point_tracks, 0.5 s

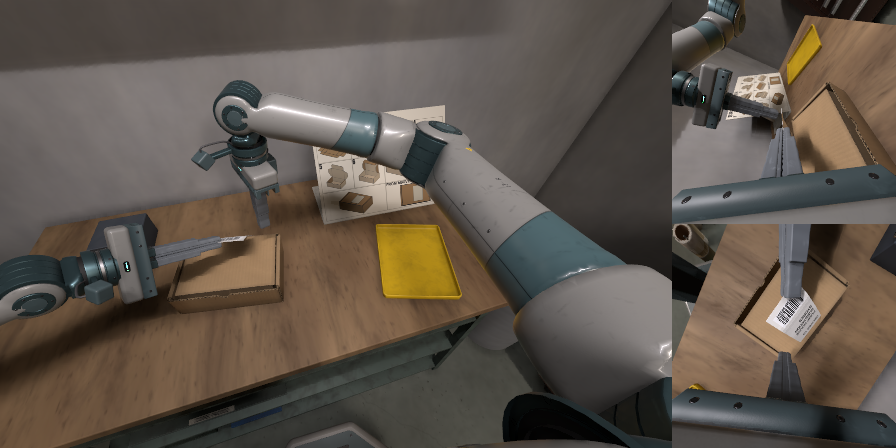R -169 -6 622, -4 71 70, -58 -59 56, 0. L -259 39 564, 68 -19 70, 7 98 20, 0. Base. Head -14 46. Camera 1461, 0 -69 -72
0: (253.7, 177.4, 0.538)
1: (264.3, 222.8, 0.616)
2: (260.6, 217.8, 0.628)
10: (145.1, 257.8, 0.480)
11: (213.2, 246.3, 0.566)
12: (211.6, 237.0, 0.562)
base: (0.000, 0.000, 0.000)
head: (-0.243, 0.803)

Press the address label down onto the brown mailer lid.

0: (229.7, 188.6, 0.549)
1: (243.1, 231.8, 0.627)
2: (239.8, 226.7, 0.639)
10: (152.9, 283.1, 0.494)
11: (218.2, 268.0, 0.580)
12: (216.7, 259.3, 0.577)
head: (-0.244, 0.801)
